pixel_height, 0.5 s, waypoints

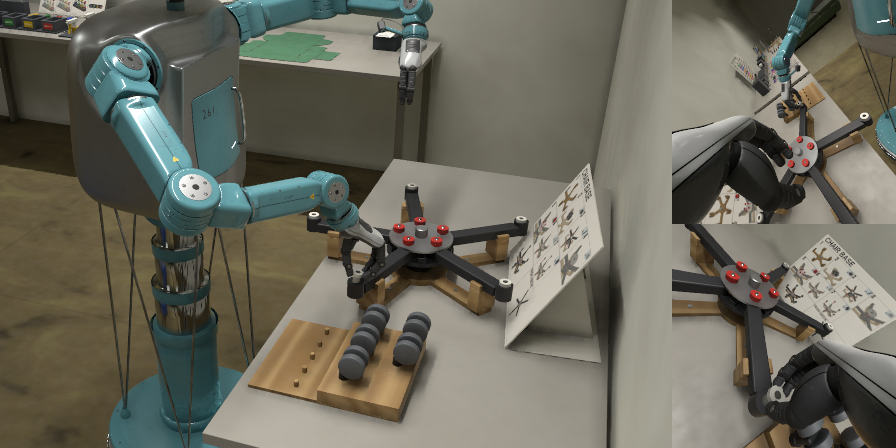R 64 820 1382, -14 99 3, 97 14 20, 17, tips 16 30 124, 24 63 125, 7 61 125. L 185 575 1821, 0 100 0, 6 0 100, 36, tips 15 -21 124, 24 -72 125, 6 -72 125. Base. Camera 941, 1 46 89, 100 -2 0

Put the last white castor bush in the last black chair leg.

R355274112498500484483t500508498i499496499m500496499 L405095366500500500501t500499500i500500500m500500500 B500500500
